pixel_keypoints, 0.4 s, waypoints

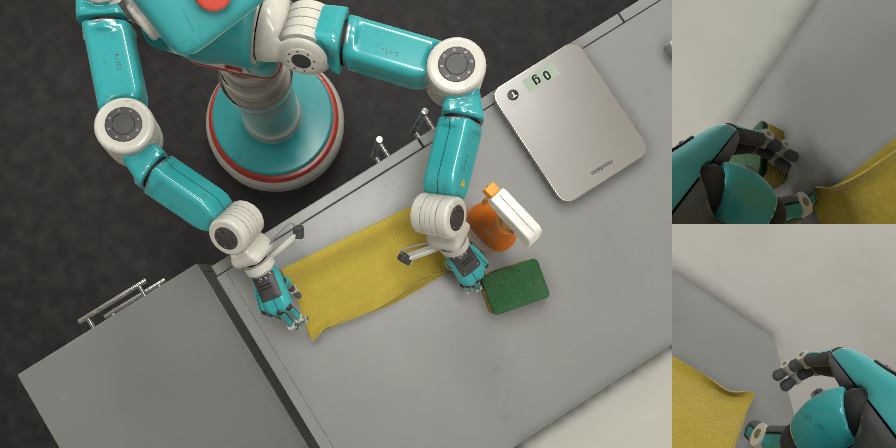R -56 126 939, 42 41 81, 18 84 -52, 32, tips 10 10 82, 16 52 82, 4 52 83, -7 27 43, -14 26 39. L 196 81 983, 10 19 98, -61 -76 21, 20, tips 10 -16 82, 16 -46 83, 5 -46 83, -6 -26 44, -14 -26 39. Camera 1008, 0 -8 -100

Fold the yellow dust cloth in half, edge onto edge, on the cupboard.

R421582500460602499465644501t500500500i500499500m500500500r500500500l500501500 L607526465596536469609565467t500500500i500500500m500500500r500500500l500500499
